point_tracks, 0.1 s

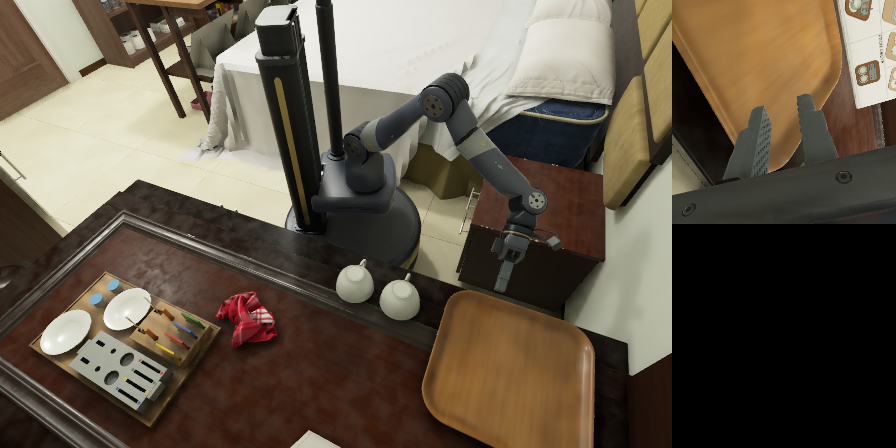R 405 154 865, -35 93 -10, -31 -22 -92, 24. Base. Camera 996, -8 -65 -75
0: (514.2, 240.0, 0.878)
1: (498.5, 286.1, 0.886)
2: (500.7, 285.1, 0.845)
base: (0.000, 0.000, 0.000)

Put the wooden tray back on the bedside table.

0: (528.4, 244.7, 0.900)
1: (514.0, 290.1, 0.900)
2: (517.6, 288.5, 0.860)
